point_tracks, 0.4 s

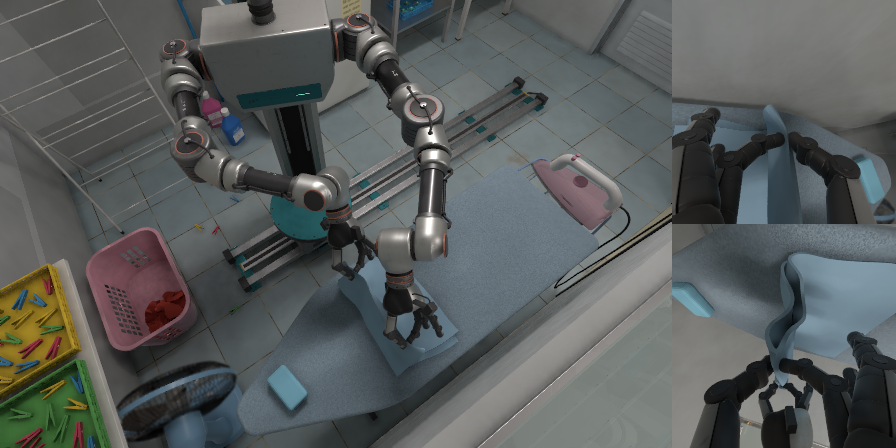R 48 119 935, 26 90 35, 75 -42 52, 0, tips 0 -16 144, 23 77 145, 0 1 139, -23 78 145. L 163 267 848, 15 95 28, -86 26 -43, 1, tips 0 12 143, 23 -78 145, 0 -6 142, -23 -77 145. Base. Camera 1913, -7 -47 -88
0: (342.1, 227.6, 0.893)
1: (351.3, 272.1, 0.930)
2: (357.0, 268.3, 0.940)
3: (0.000, -0.016, 0.144)
4: (0.023, 0.077, 0.145)
5: (0.000, 0.001, 0.139)
6: (-0.023, 0.078, 0.145)
10: (400.8, 292.8, 0.814)
11: (402.5, 341.4, 0.843)
12: (409.5, 337.8, 0.852)
13: (0.000, 0.012, 0.143)
14: (0.023, -0.078, 0.145)
15: (0.000, -0.006, 0.142)
16: (-0.023, -0.077, 0.145)
base: (0.000, 0.000, 0.000)

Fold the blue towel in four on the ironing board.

0: (343.0, 226.1, 0.903)
1: (352.3, 269.9, 0.941)
2: (357.9, 266.1, 0.951)
3: (0.000, 0.013, 0.128)
4: (0.023, 0.078, 0.144)
5: (0.000, -0.027, 0.121)
10: (400.8, 290.1, 0.821)
11: (402.8, 338.3, 0.851)
12: (409.6, 334.9, 0.860)
13: (0.000, -0.014, 0.128)
15: (0.000, 0.025, 0.121)
